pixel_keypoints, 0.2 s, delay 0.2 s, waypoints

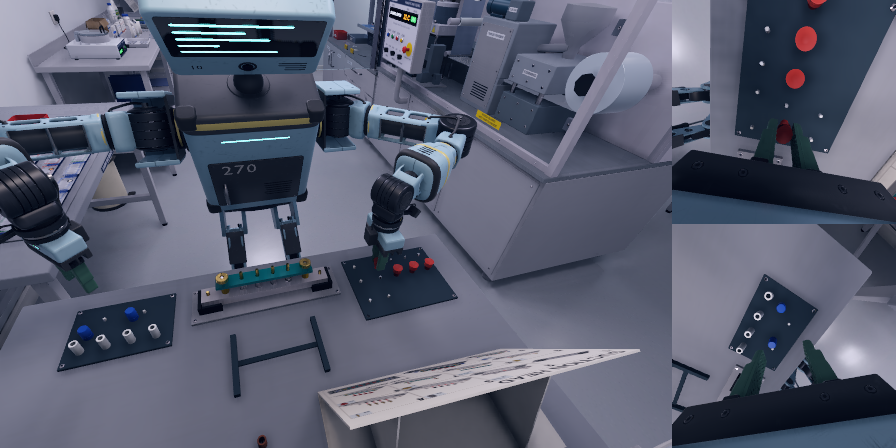R -500 108 623, -5 77 63, -88 -33 33, 52. L 109 96 817, -6 77 63, 31 62 -73, 20. Base. Camera 657, 6 -77 -63

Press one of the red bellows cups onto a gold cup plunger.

R213512501256592500234570501 L519478435516544444512530439 B500500500
